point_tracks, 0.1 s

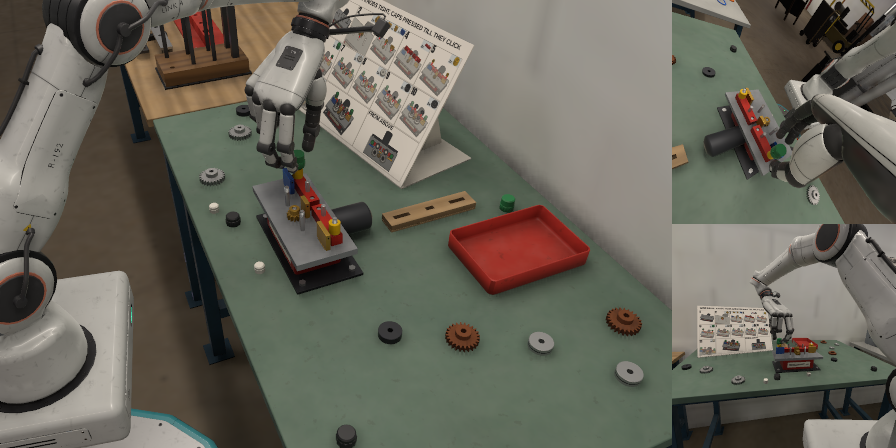R -68 -127 1117, 0 76 65, -53 55 -65, 44, tips 21 34 176, 34 99 178, 9 99 178, -14 55 91, -30 55 84. Base. Camera 755, 0 -77 -64
0: (293.5, 88.7, 1.039)
1: (306.5, 141.8, 1.138)
2: (285.5, 159.3, 1.096)
3: (0.021, 0.034, 0.176)
4: (0.034, 0.099, 0.178)
5: (0.009, 0.099, 0.178)
6: (-0.014, 0.055, 0.091)
7: (-0.030, 0.055, 0.084)
base: (0.000, 0.000, 0.000)

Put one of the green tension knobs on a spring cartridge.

0: (293.0, 88.1, 1.041)
1: (300.0, 140.7, 1.141)
2: (291.9, 160.6, 1.092)
5: (0.009, 0.099, 0.177)
6: (-0.014, 0.056, 0.092)
7: (-0.030, 0.055, 0.085)
